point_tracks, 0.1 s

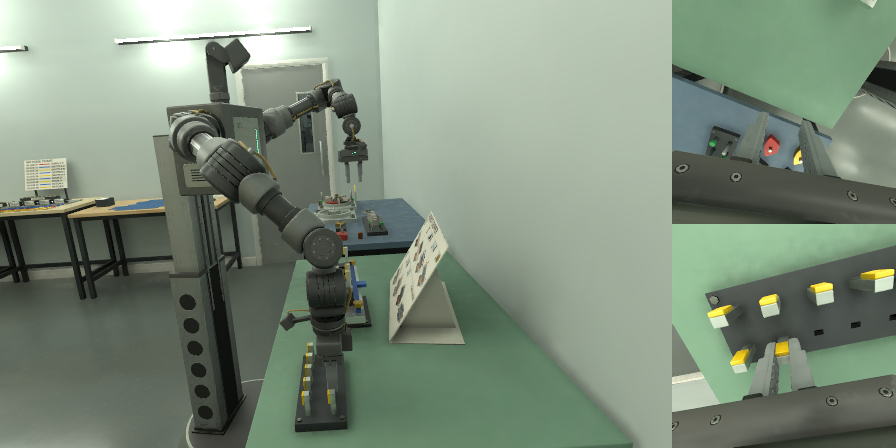R -7 325 802, 6 97 23, -1 -23 97, 13. L 73 -178 1559, 6 97 23, -98 11 -18, 36. Base. Camera 552, -6 -97 -23
0: (327.7, 328.1, 0.774)
1: (331.6, 386.3, 0.786)
2: (331.5, 376.3, 0.818)
10: (351.6, 148.1, 1.531)
11: (346.4, 179.2, 1.554)
12: (360.0, 178.0, 1.564)
base: (0.000, 0.000, 0.000)

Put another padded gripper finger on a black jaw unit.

0: (326.7, 321.6, 0.772)
1: (330.7, 378.1, 0.790)
2: (330.6, 372.1, 0.809)
10: (351.6, 148.1, 1.531)
11: (346.3, 179.2, 1.554)
12: (360.0, 177.9, 1.564)
